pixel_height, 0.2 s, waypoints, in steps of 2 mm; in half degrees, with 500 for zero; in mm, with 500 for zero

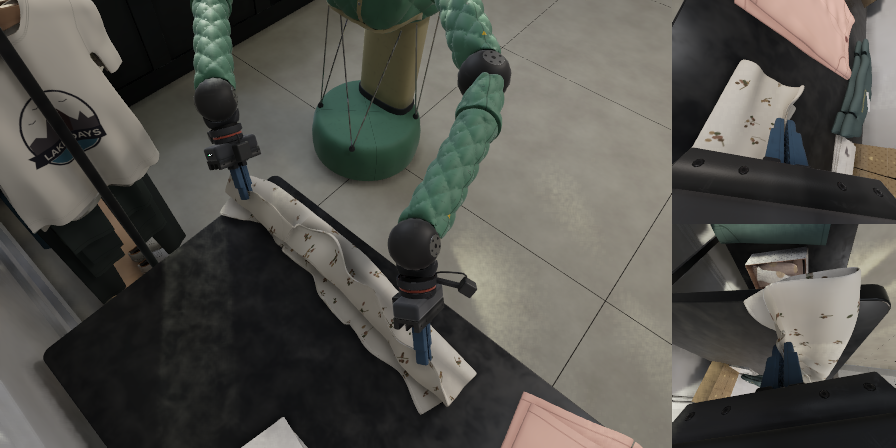R -189 793 601, 25 78 -58, 64 32 70, 3. L 170 788 236, 13 70 -70, -57 -52 -63, 3. Camera 1680, 1 84 55, 100 -2 0

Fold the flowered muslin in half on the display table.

R243196439495500505497 L416362439493500506497
